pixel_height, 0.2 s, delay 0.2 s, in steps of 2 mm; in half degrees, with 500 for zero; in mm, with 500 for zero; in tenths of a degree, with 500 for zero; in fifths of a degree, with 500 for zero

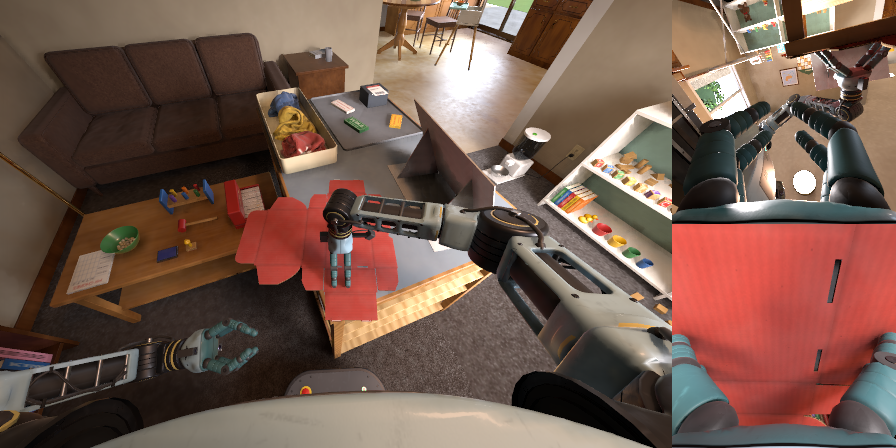R 11 598 332, 0 100 0, 3 0 -100, 112, tips 18 -95 112, 19 95 113, -19 92 115, -19 -92 114. L -193 551 95, 98 -8 16, -18 -22 96, 20, tips 19 14 131, 19 -22 131, -19 -22 131, -19 21 131. Base. Head -3 53. Camera 1416, 0 80 61, 100 0 0

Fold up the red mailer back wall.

R338258407500500500500t500500500i500500499m500503497r500497497 L269341388483482476482t500490500i500509500m500509500r500491500 B500500500
